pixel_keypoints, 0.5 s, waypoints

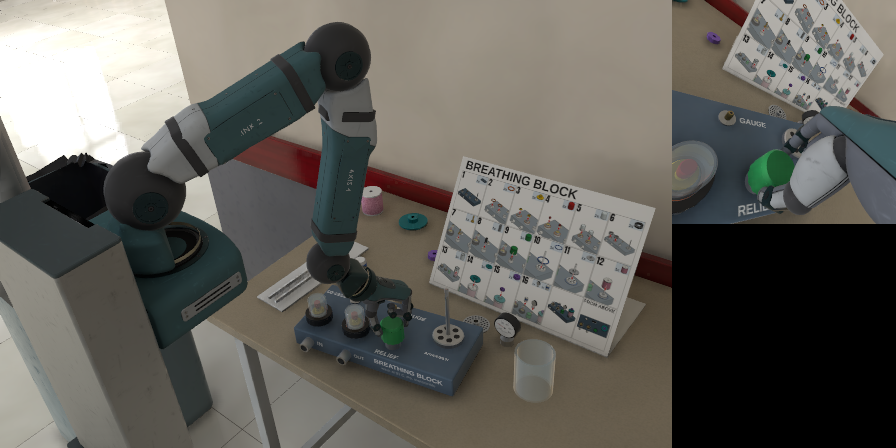R 111 197 1324, 12 83 54, 92 -29 25, 26, tips 15 18 124, 15 72 126, 6 45 63. Base. Camera 996, -12 -83 -54

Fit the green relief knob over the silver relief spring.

R551579501544657500567644501t499495500i500505500m500500503
